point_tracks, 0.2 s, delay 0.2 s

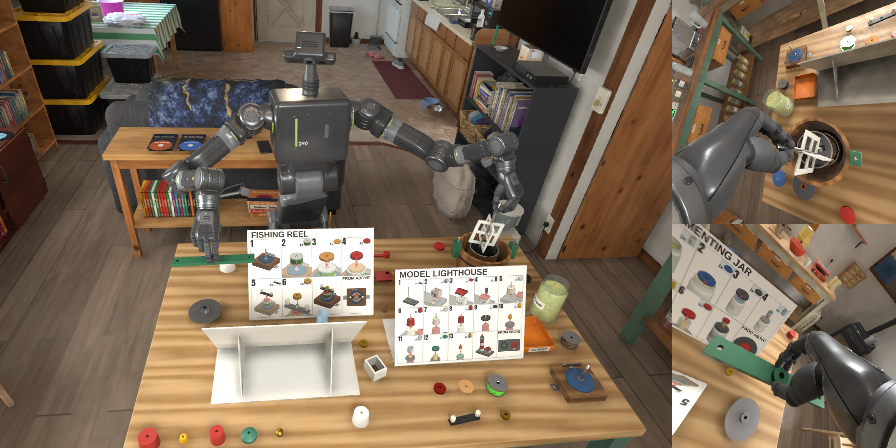R -356 91 1329, -6 84 54, 6 54 -84, 21, tips 15 27 124, 24 61 126, 7 64 125, -10 43 56, -22 42 51. L 553 -54 1549, -21 67 71, -62 -65 44, 0, tips 16 -40 124, 24 -52 126, 7 -55 125, -10 -41 60, -22 -40 54. Base. Camera 1161, 6 -81 -58
0: (209.8, 219.6, 1.264)
1: (214.4, 250.1, 1.346)
2: (212.2, 258.4, 1.312)
3: (0.015, 0.027, 0.124)
4: (0.024, 0.061, 0.126)
5: (0.007, 0.064, 0.125)
6: (-0.010, 0.043, 0.056)
7: (-0.022, 0.042, 0.051)
10: (514.2, 181.3, 1.464)
11: (494.7, 205.4, 1.554)
12: (499.2, 209.2, 1.545)
13: (0.016, -0.040, 0.124)
14: (0.024, -0.052, 0.126)
15: (0.007, -0.055, 0.125)
16: (-0.010, -0.041, 0.060)
17: (-0.022, -0.040, 0.054)
base: (0.000, 0.000, 0.000)

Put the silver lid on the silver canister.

0: (209.7, 219.5, 1.264)
1: (214.0, 251.4, 1.340)
2: (212.6, 256.7, 1.318)
3: (0.017, 0.045, 0.118)
4: (0.023, 0.052, 0.123)
5: (0.007, 0.056, 0.122)
7: (-0.022, 0.042, 0.050)
10: (516.4, 184.6, 1.465)
11: (496.8, 208.5, 1.554)
12: (501.3, 212.3, 1.545)
13: (0.016, -0.044, 0.123)
14: (0.024, -0.050, 0.125)
15: (0.006, -0.052, 0.124)
16: (-0.010, -0.042, 0.060)
17: (-0.021, -0.040, 0.054)
